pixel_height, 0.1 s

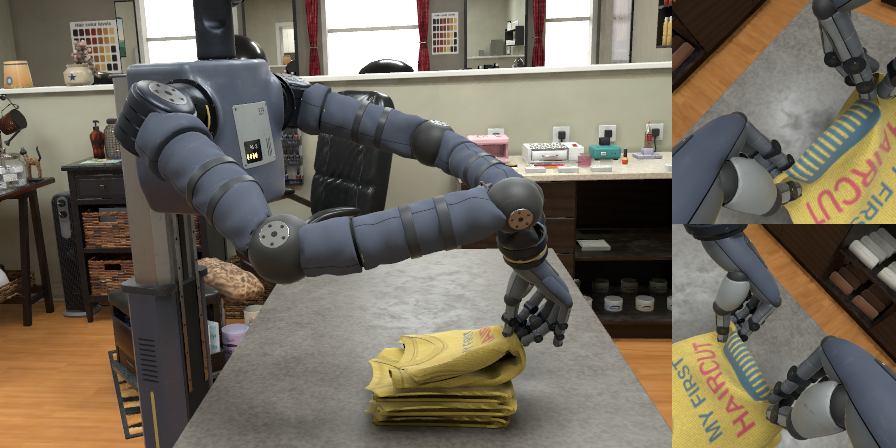R 251 402 998, -32 93 17, 91 26 33, 0, tips 16 35 126, 22 49 125, 6 49 126, -12 47 121, -27 88 110. L 278 452 1107, -49 87 -7, -75 -38 54, 3, tips 16 -34 126, 23 -51 126, 3 -52 126, -13 -48 122, -27 -49 109. Base. Camera 543, -1 23 97, 100 4 0

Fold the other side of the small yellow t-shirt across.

R515322151500502499501t502531487i497484493m499491495r500501500l500501500 L515324104499501496497t503468487i496516492m501509495r500500500l500500500
